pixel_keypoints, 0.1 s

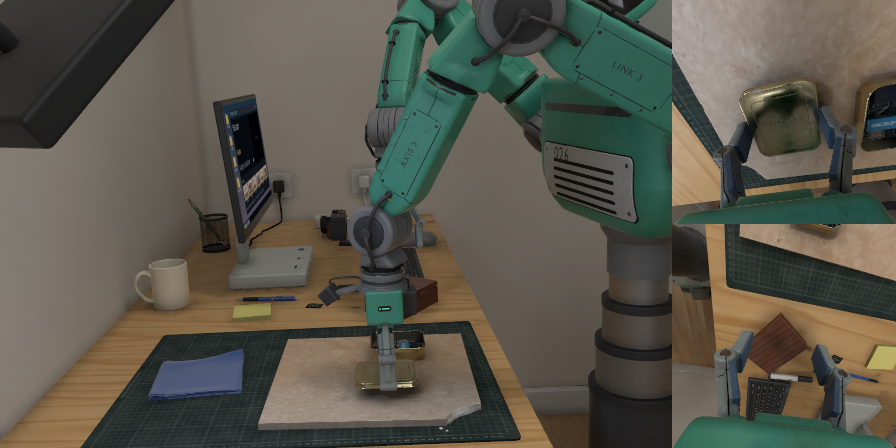R 114 36 1311, 6 98 21, -100 5 7, 72. L 75 216 1025, 6 98 21, 3 -21 98, 78. Base. Camera 469, -6 -98 -21

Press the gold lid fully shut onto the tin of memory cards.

R556433500 L545576495548675491550711500 B500500500
